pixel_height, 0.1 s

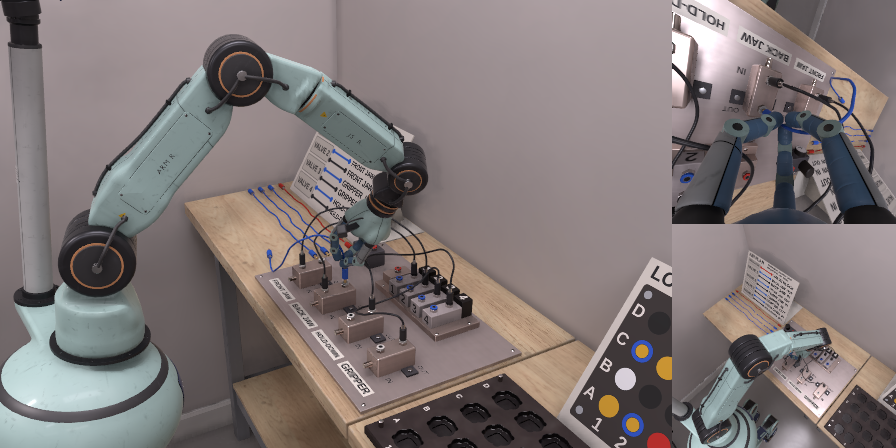R 5 648 1173, -46 85 25, -23 -38 90, 4, tips 0 -10 146, 8 5 147, -8 6 147. Camera 755, -1 44 90, 100 2 0

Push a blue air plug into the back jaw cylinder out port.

R343257106500500500499t500500500i500500500m499499500
